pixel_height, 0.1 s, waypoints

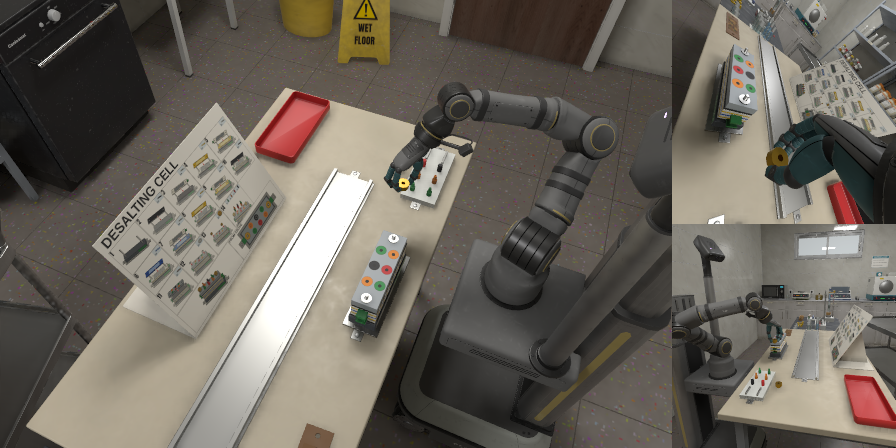R 148 888 771, 0 100 1, -91 0 -42, 21, tips 13 22 104, 20 55 105, 5 55 105. Base. Camera 1033, 0 80 60, 100 0 0

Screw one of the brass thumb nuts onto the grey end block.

R396215143499476500485t501510498i500496500m501496498 B500499500
